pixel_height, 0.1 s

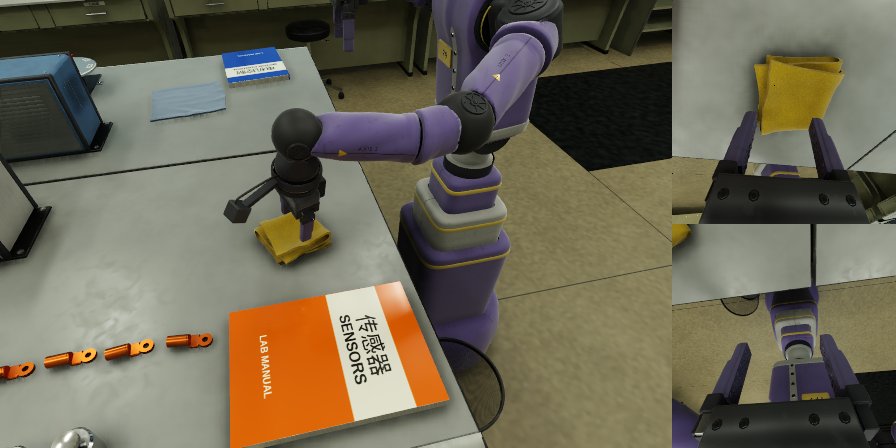R 7 234 750, 0 100 0, -20 0 98, 68. L -75 421 465, -12 97 19, -53 -23 82, 51. Camera 495, -2 68 73, 100 3 0

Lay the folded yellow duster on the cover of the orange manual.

R343036261 L296224064
